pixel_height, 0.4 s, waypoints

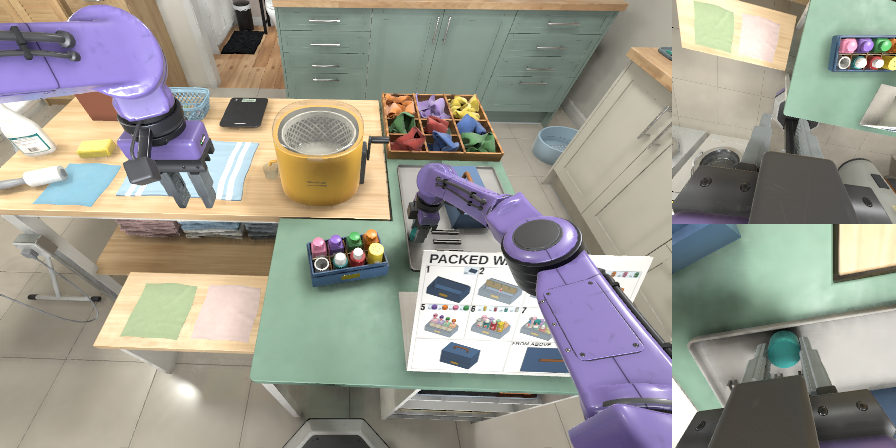R 239 711 524, 0 100 0, 2 0 100, 37. L -220 348 326, 0 100 0, 100 0 0, 31. Base. Head 0 52. Camera 741, 0 79 62, 100 0 0

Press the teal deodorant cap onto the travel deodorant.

R420223070500498500490 L195196393 B500500500 E500500
